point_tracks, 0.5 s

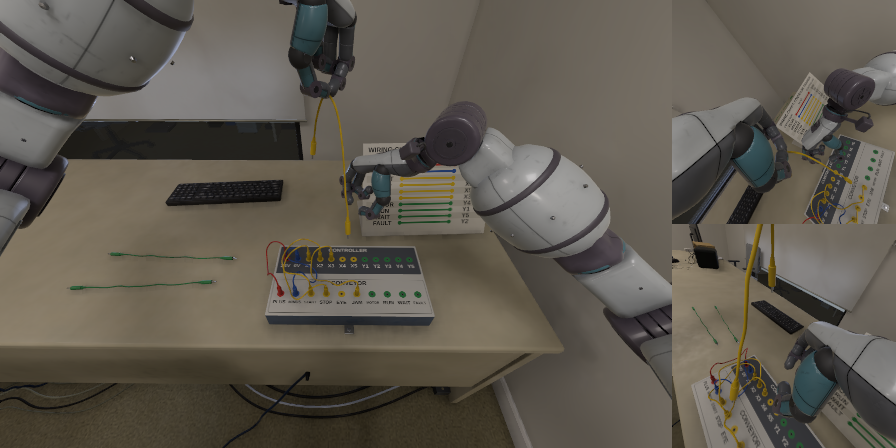R 45 -34 568, -31 80 51, -56 -59 58, 13, tips 24 35 134, 26 81 136, 9 55 93. L -15 -202 390, 0 71 70, -58 58 -58, 0, tips 24 -49 134, 28 -65 136, 9 -56 79. Base. Head 0 45. Camera 628, 0 -71 -71
0: (374.9, 159.4, 0.506)
1: (359.1, 212.1, 0.558)
2: (350.4, 204.2, 0.577)
3: (0.024, 0.035, 0.134)
4: (0.026, 0.081, 0.136)
5: (0.009, 0.055, 0.093)
10: (322.3, -9.2, 0.305)
11: (321.5, 96.9, 0.384)
12: (329.1, 93.4, 0.395)
13: (0.024, -0.049, 0.134)
14: (0.028, -0.065, 0.136)
15: (0.009, -0.056, 0.079)
base: (0.000, 0.000, 0.000)
head: (-0.001, 0.787)

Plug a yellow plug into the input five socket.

0: (374.7, 159.4, 0.509)
1: (359.0, 211.9, 0.561)
2: (350.3, 204.1, 0.580)
5: (0.009, 0.054, 0.092)
10: (322.4, -7.7, 0.308)
11: (321.6, 97.3, 0.387)
12: (329.1, 93.9, 0.398)
13: (0.025, -0.054, 0.131)
14: (0.029, -0.060, 0.133)
base: (-0.075, 0.001, 0.000)
